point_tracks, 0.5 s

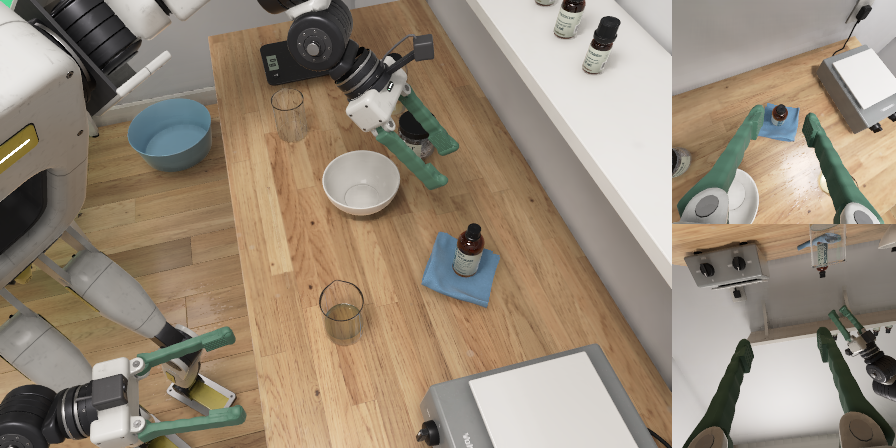R -137 191 664, 97 -22 11, -24 -77 59, 90. L 151 -91 764, 68 60 41, -35 76 -54, 55. Camera 828, -6 -59 -80
0: (130.7, 397.9, 0.651)
1: (232.0, 416.7, 0.631)
2: (221.7, 334.8, 0.696)
10: (385.6, 103.1, 0.715)
11: (431.9, 179.1, 0.744)
12: (444.4, 142.9, 0.785)

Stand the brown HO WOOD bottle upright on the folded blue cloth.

done
